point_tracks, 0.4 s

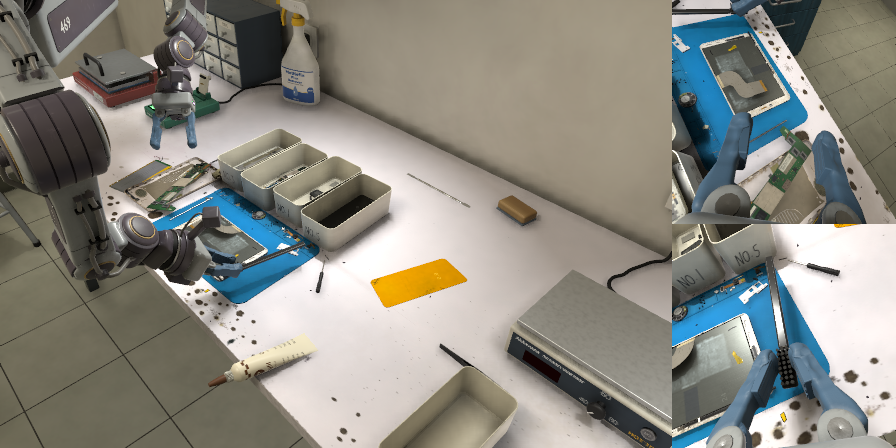R -174 68 890, 65 25 72, 53 52 -66, 10. L -310 -158 1035, 5 98 -20, -100 4 -5, 53. Base. Camera 658, 0 -79 -62
0: (165.1, 248.4, 0.804)
1: (225.3, 259.2, 0.900)
2: (232.6, 269.5, 0.880)
10: (173.2, 81.9, 1.059)
11: (153.3, 140.8, 1.033)
12: (192.0, 139.5, 1.037)
base: (0.000, 0.000, 0.000)

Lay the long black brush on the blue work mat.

0: (169.1, 264.1, 0.824)
1: (227.7, 273.7, 0.920)
2: (234.3, 283.0, 0.902)
10: (173.3, 82.1, 1.059)
11: (153.4, 140.9, 1.033)
12: (192.1, 139.6, 1.037)
